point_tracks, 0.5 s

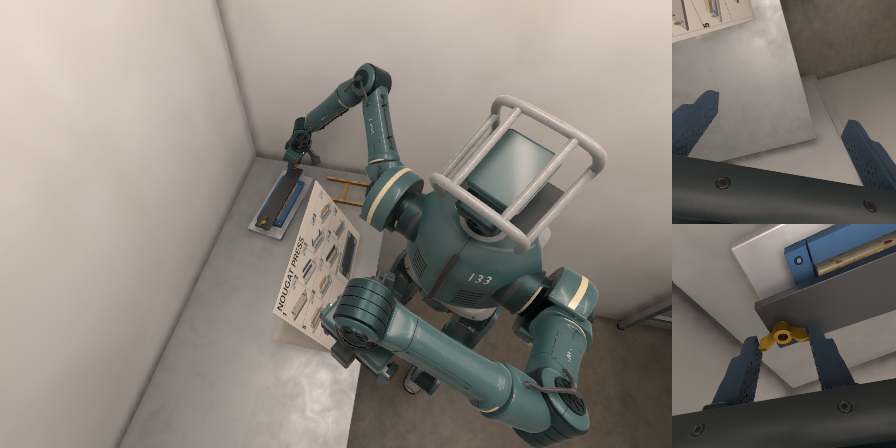R -158 -222 1330, -24 42 88, -50 72 -48, 42. L 33 218 598, 0 55 83, 74 56 -37, 110. Base. Camera 1073, 0 -55 -83
0: (298.0, 144.9, 1.225)
1: (297.9, 159.2, 1.345)
2: (288.7, 169.6, 1.315)
10: (358.6, 330.0, 0.498)
11: (384.5, 378.8, 0.574)
12: (326.5, 325.4, 0.622)
base: (0.000, 0.000, 0.000)

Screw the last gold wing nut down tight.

0: (296.5, 144.3, 1.225)
1: (298.5, 158.5, 1.347)
2: (288.1, 170.5, 1.313)
10: (358.4, 329.8, 0.498)
11: (384.4, 378.7, 0.574)
12: (326.4, 325.3, 0.622)
